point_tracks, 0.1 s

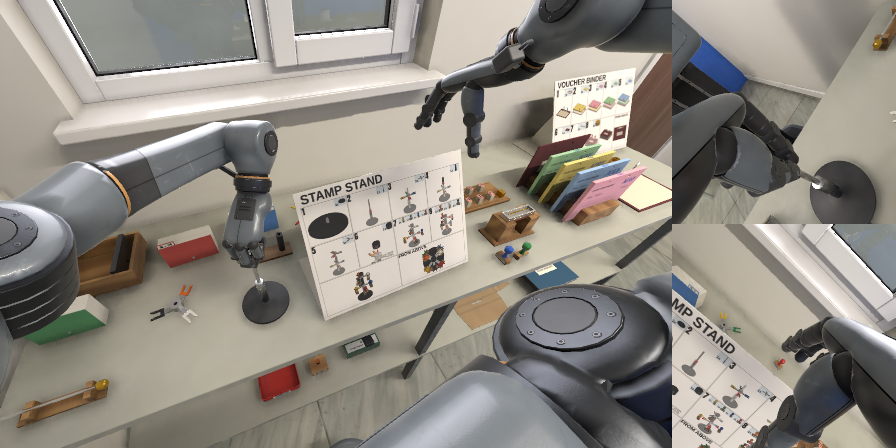R 195 -157 493, 0 70 72, -49 -62 61, 96, tips 17 -13 122, 29 106 124, 6 107 125, -18 107 121. L -170 66 555, 1 70 71, 12 -71 69, 0, tips 19 -40 124, 24 -53 125, 6 -49 124, -13 -42 57. Base. Camera 621, 0 -70 -72
0: (469.5, 57.0, 0.407)
1: (472.2, 148.7, 0.458)
2: (423.5, 120.4, 0.528)
3: (0.017, -0.013, 0.122)
4: (0.029, 0.106, 0.124)
5: (0.006, 0.107, 0.125)
6: (-0.018, 0.107, 0.121)
10: (232.5, 212.4, 0.470)
11: (250.7, 252.5, 0.562)
12: (247.4, 260.5, 0.549)
13: (0.019, -0.040, 0.124)
14: (0.024, -0.053, 0.125)
15: (0.006, -0.049, 0.124)
16: (-0.013, -0.042, 0.057)
base: (0.000, 0.000, 0.000)

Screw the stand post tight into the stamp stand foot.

0: (469.8, 56.8, 0.406)
1: (472.4, 148.7, 0.457)
2: (423.6, 120.3, 0.527)
10: (233.5, 212.7, 0.470)
11: (252.4, 252.7, 0.562)
12: (246.5, 260.3, 0.549)
13: (0.017, -0.047, 0.122)
14: (0.024, -0.049, 0.124)
15: (0.006, -0.047, 0.123)
